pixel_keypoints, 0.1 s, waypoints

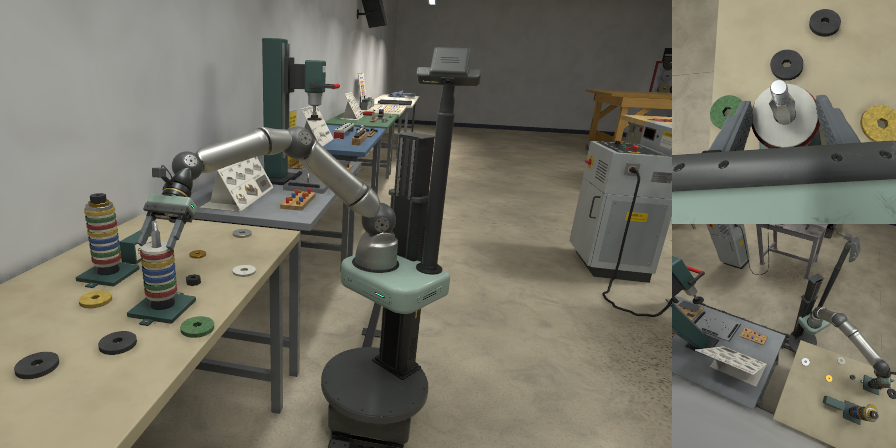R -428 44 1113, -18 87 -45, -98 -10 19, 65. Base. Camera 601, 3 -94 -33

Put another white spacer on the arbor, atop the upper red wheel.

R338462499342529497300522502
